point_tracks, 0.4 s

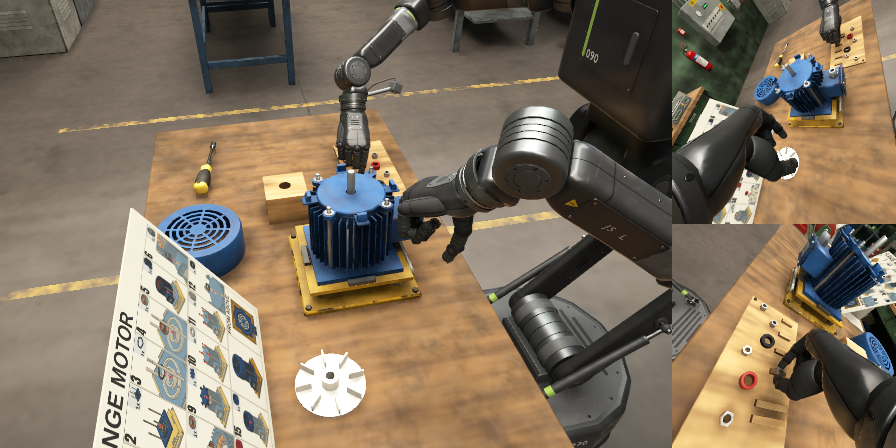R 59 -133 1216, 1 77 64, 3 64 -77, 3, tips 15 33 124, 16 59 125, 7 44 67, -10 41 60, -22 40 54. L 131 28 684, 1 77 64, 72 43 -54, 22, tips 15 -21 124, 15 -72 125, 6 -44 74, -10 -40 66, -21 -39 59. Base. Camera 702, -1 -77 -64
0: (360.0, 123.8, 1.140)
1: (358.9, 165.5, 1.225)
2: (359.5, 170.9, 1.207)
3: (0.015, 0.033, 0.124)
4: (0.016, 0.059, 0.125)
5: (0.007, 0.044, 0.067)
6: (-0.010, 0.041, 0.060)
7: (-0.022, 0.040, 0.054)
10: (442.2, 169.6, 0.608)
11: (444.2, 250.6, 0.673)
12: (418.7, 236.6, 0.695)
13: (0.015, -0.021, 0.124)
14: (0.015, -0.072, 0.125)
15: (0.006, -0.044, 0.074)
16: (-0.010, -0.040, 0.066)
17: (-0.021, -0.039, 0.059)
base: (0.000, 0.000, 0.000)

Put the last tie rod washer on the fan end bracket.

0: (360.7, 115.8, 1.127)
1: (359.5, 158.9, 1.212)
2: (360.1, 163.4, 1.196)
3: (0.016, 0.038, 0.122)
4: (0.016, 0.055, 0.124)
7: (-0.021, 0.040, 0.054)
10: (442.5, 169.4, 0.607)
11: (444.4, 250.4, 0.673)
12: (419.0, 236.4, 0.695)
14: (0.015, -0.073, 0.125)
15: (0.006, -0.044, 0.075)
